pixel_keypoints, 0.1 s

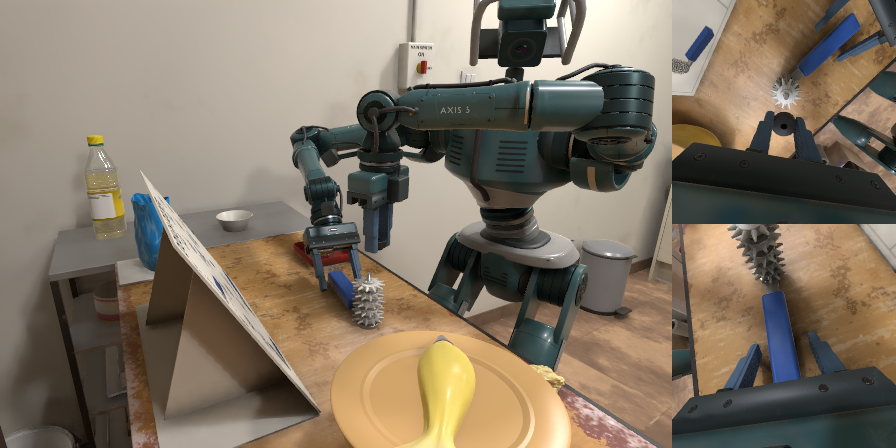R 10 119 885, 21 92 -33, -94 11 -31, 66. L 69 29 711, 1 95 32, 61 -26 75, 28. Base. Camera 414, 0 -95 -32

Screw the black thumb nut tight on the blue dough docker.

R493507499 L535417512536521497529525526
